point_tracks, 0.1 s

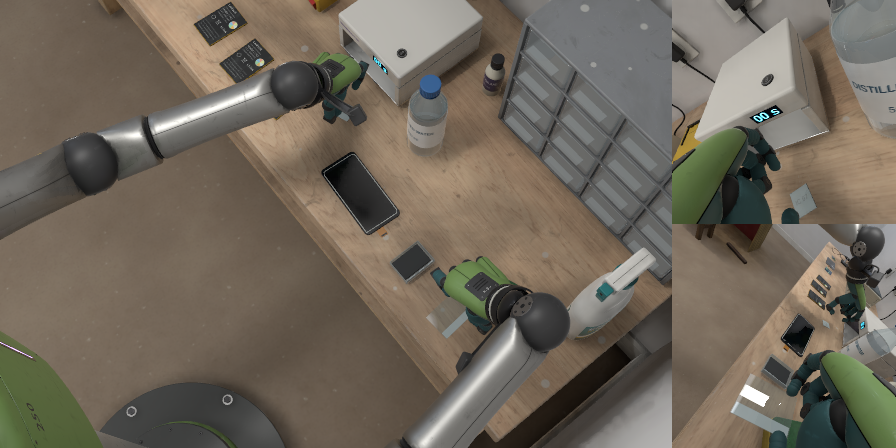R 188 124 1224, 6 34 94, -64 -71 30, 24, tips 16 20 107, 17 73 107, 6 44 64, -10 42 57, -22 41 52. L 19 -216 1426, 6 35 93, -54 80 -26, 26, tips 16 -19 107, 16 -75 108, 6 -44 75, -10 -41 66, -22 -39 59. Camera 2104, -6 -35 -94
0: (467.0, 283.4, 1.111)
1: (469.7, 315.8, 1.217)
2: (449.9, 294.4, 1.230)
3: (0.016, 0.020, 0.107)
4: (0.017, 0.073, 0.107)
5: (0.006, 0.044, 0.064)
6: (-0.010, 0.042, 0.057)
7: (-0.022, 0.041, 0.052)
10: (341.8, 63.6, 1.314)
11: (338.6, 109.9, 1.420)
12: (352.6, 90.1, 1.432)
13: (0.016, -0.019, 0.107)
14: (0.016, -0.075, 0.108)
15: (0.006, -0.044, 0.075)
16: (-0.010, -0.041, 0.066)
17: (-0.022, -0.039, 0.059)

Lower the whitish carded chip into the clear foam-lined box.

0: (467.1, 283.4, 1.111)
1: (466.4, 312.1, 1.219)
2: (453.3, 297.9, 1.228)
3: (0.016, 0.023, 0.106)
4: (0.018, 0.069, 0.106)
7: (-0.021, 0.041, 0.052)
10: (341.6, 64.4, 1.316)
11: (338.4, 110.5, 1.422)
12: (352.4, 90.7, 1.434)
15: (0.006, -0.044, 0.074)
17: (-0.021, -0.039, 0.059)
